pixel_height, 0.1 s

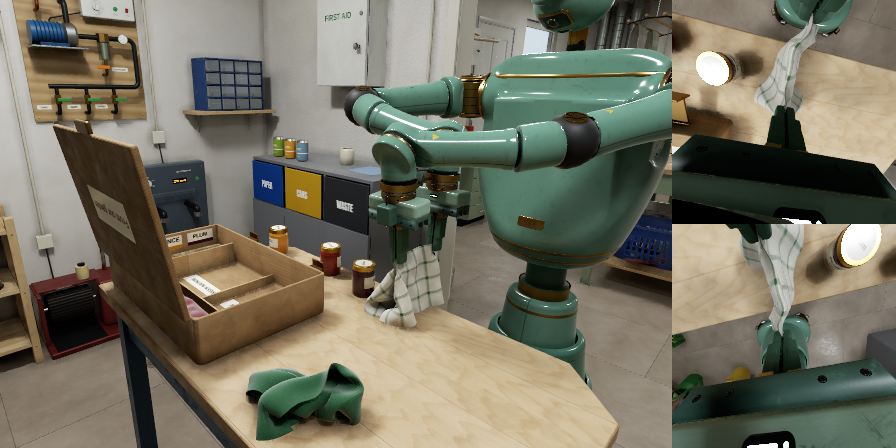R 212 307 853, -4 100 -3, -68 0 73, 2. L 126 305 776, 7 99 7, 68 0 -73, 2. Base. Camera 438, 0 30 95, 100 -1 0

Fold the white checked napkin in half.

R436249121500500501499 L401261123500500500498 B500500500
